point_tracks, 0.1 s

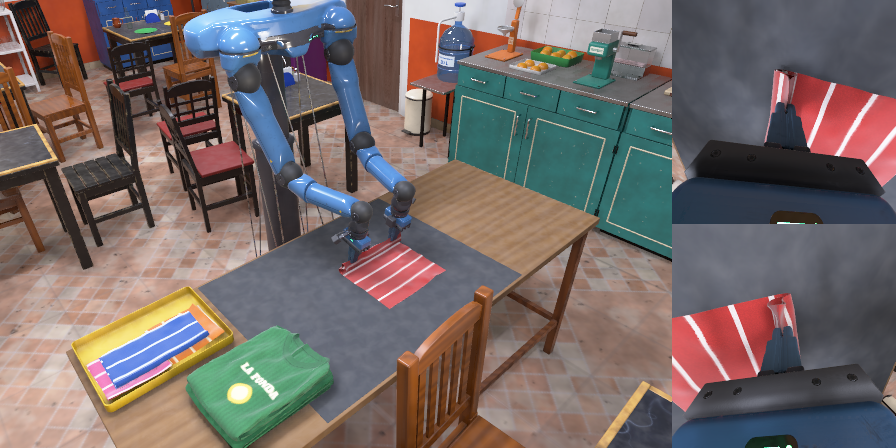R 61 124 1829, -10 73 67, -65 -56 51, 2. L 217 47 1933, -11 73 68, 65 57 -51, 2. Base. Camera 1981, -3 -83 -56
0: (356.3, 233.5, 1.748)
1: (354.0, 259.1, 1.824)
2: (349.9, 255.5, 1.835)
10: (397.8, 212.1, 1.852)
11: (393.9, 237.1, 1.928)
12: (389.7, 233.7, 1.939)
base: (0.000, 0.000, 0.000)

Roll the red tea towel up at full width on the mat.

0: (359.2, 236.3, 1.743)
1: (356.5, 261.8, 1.819)
2: (352.7, 258.5, 1.829)
10: (400.6, 214.7, 1.846)
11: (396.3, 239.6, 1.923)
12: (392.6, 236.5, 1.933)
